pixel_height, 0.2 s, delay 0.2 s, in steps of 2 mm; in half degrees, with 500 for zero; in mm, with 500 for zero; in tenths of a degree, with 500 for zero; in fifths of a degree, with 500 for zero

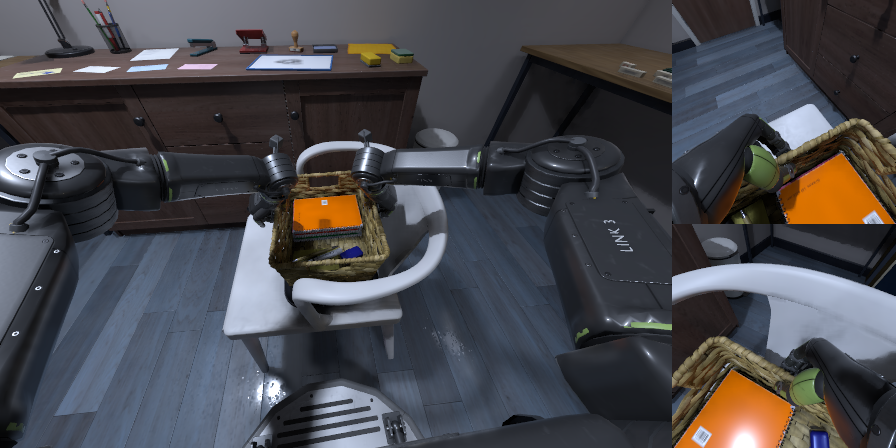R 96 461 527, -35 86 37, 93 28 22, 7, tips 15 40 124, 20 62 125, 4 62 125, -13 59 121, -28 58 109. L -166 465 502, 26 87 43, 96 -27 -3, 7, tips 16 -29 123, 21 -51 125, 5 -51 125, -13 -50 122, -28 -88 110. Base. Head -8 46. Camera 1041, 0 72 69, 100 0 0

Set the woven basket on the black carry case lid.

R368203289500500501493t502526488i500483493m501492496r501495498l500500500 L277210287500500500493t503474490i499521489m500508496r501503499l500499500 B500500500 E501500
